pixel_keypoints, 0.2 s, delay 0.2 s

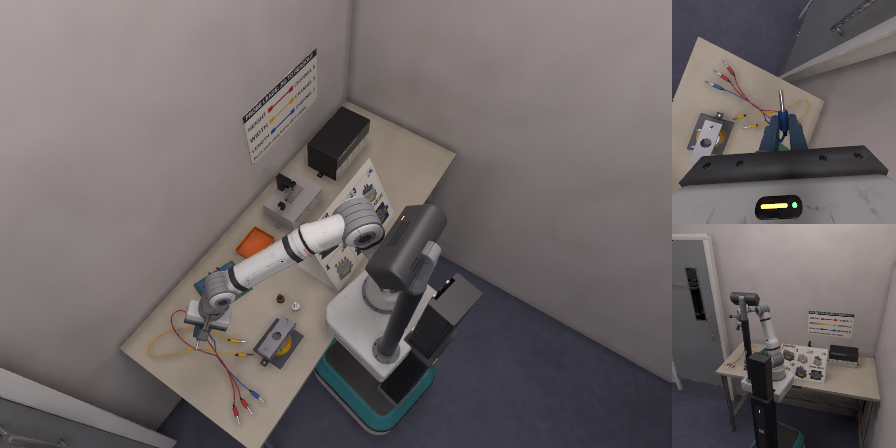R -374 301 1254, -41 64 65, -91 -28 -30, 13. Base. Camera 1592, 3 -52 -85

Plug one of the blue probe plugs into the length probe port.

R355595401346635404341627413
